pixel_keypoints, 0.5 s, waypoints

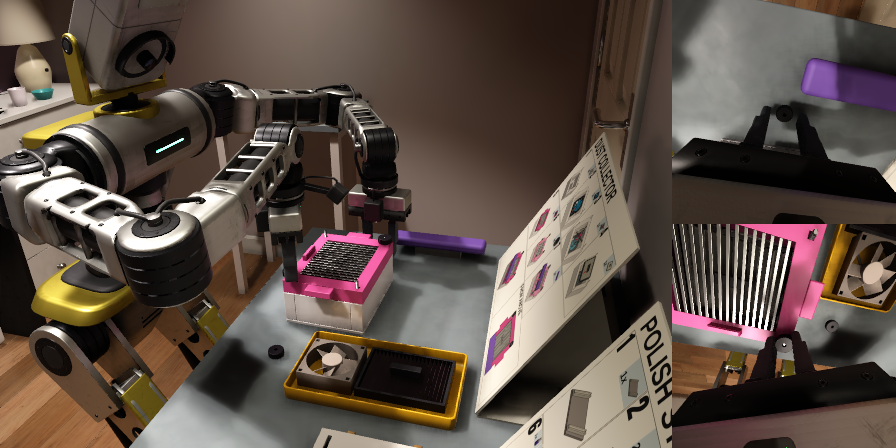R -73 73 919, 5 90 43, 10 42 -90, 22. L 88 47 1116, 5 90 43, 92 12 -37, 37. Base. Camera 1351, -6 -90 -43

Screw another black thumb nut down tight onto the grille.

R447464500457557497451574503 L542449500 B500500500
